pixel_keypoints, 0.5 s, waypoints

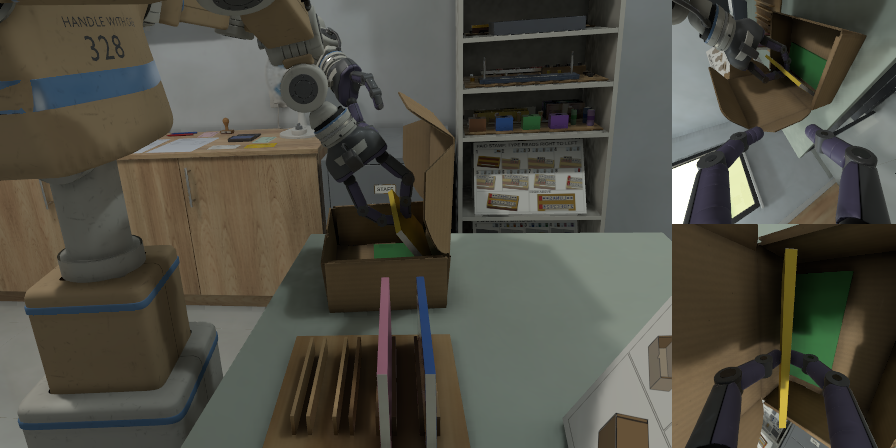R 97 -15 844, 60 76 25, -80 55 23, 2, tips 0 -9 144, 0 10 145. L 70 -190 990, 43 71 -57, -7 65 76, 48, tips 0 33 146, 0 -32 146. Base. Camera 1169, -7 -94 -33

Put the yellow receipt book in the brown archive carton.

R517411504570496503561506502t500529480i500458468 L509285500535364502540315498t500500500i500500500 B500500500
